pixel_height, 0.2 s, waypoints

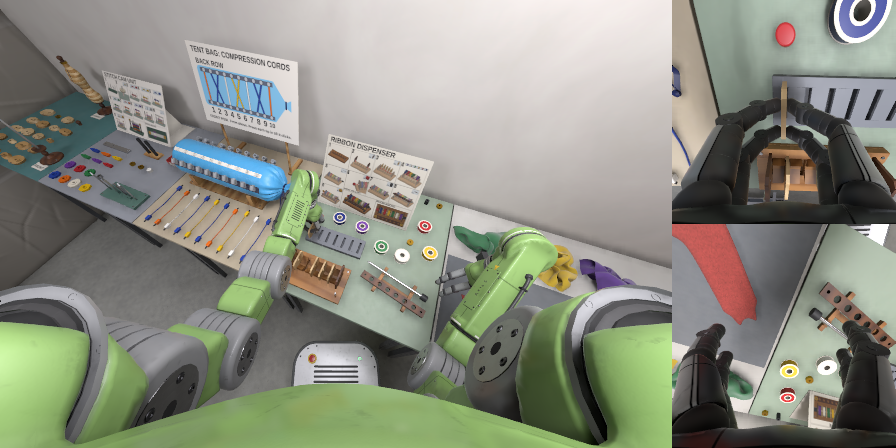R 385 663 201, 0 100 0, -100 0 0, 126, tips 18 -74 147, 18 74 147, -18 74 147, -18 -74 147. L -98 764 479, -1 100 0, 93 1 -37, 1, tips 18 8 146, 18 -9 146, -18 -8 146, -18 8 146. Base. Head 0 57. Camera 830, 0 84 54, 100 0 0

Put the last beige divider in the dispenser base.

R465287167 L310224074500500500499t500489495i500516493m500517492r500484493 B500500500 E499500
